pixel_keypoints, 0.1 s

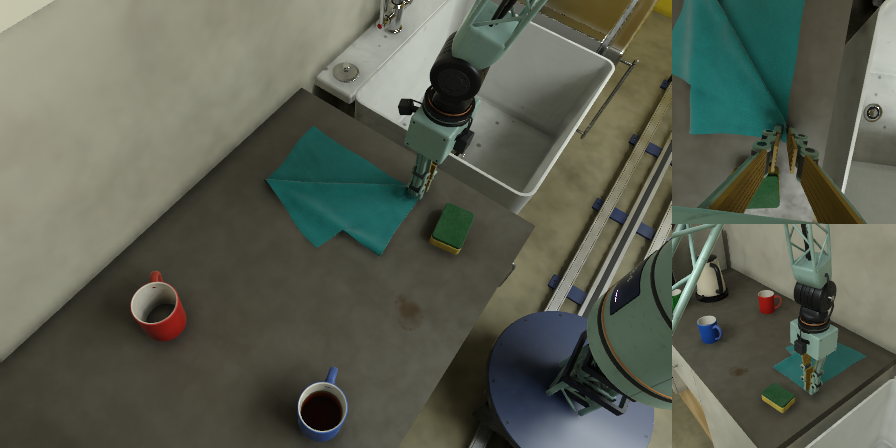R 180 -84 1159, -7 51 86, 59 -68 44, 14. Base. Camera 971, 6 -51 -86

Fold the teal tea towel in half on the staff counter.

R595385494577448492588426497 B500500500
